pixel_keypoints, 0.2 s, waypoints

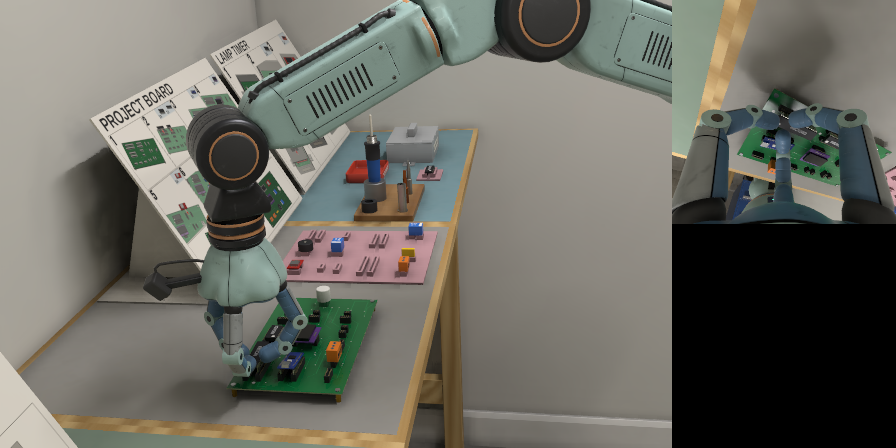R -92 154 946, 7 92 38, 20 -38 90, 14, tips 0 -14 132, 14 7 133, -14 7 132. Camera 1354, -8 -93 -36

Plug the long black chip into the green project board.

R405562500414714507419699494t500502498i495498497m505498497
